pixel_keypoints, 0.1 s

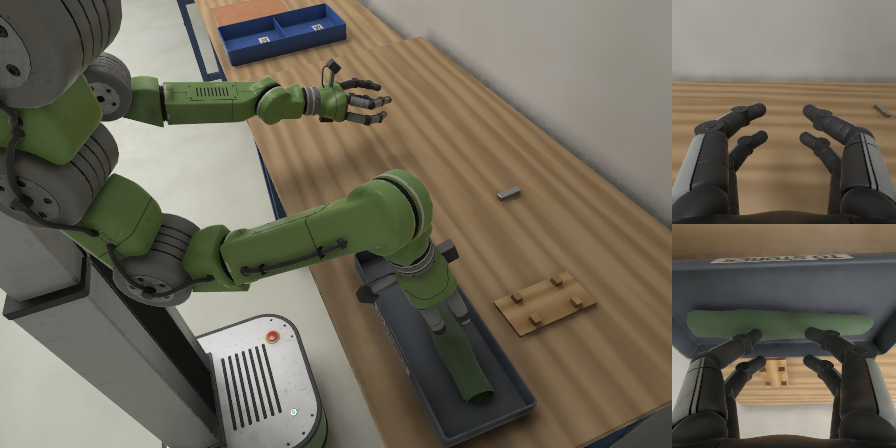R 158 122 651, 40 54 74, -32 -67 66, 47, tips 18 -31 147, 18 31 147, -18 31 147, -18 -31 146. L 96 -281 972, 93 -10 35, 32 68 -66, 40, tips 18 28 147, 18 -28 147, -18 -28 147, -18 28 146. Base. Camera 1498, -8 -68 -73

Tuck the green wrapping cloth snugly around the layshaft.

R580565502612648500589592504i500500500m500500500r500499500 L492316500547326498536305502t500500500i500500500m500500500r500500500 B500500500
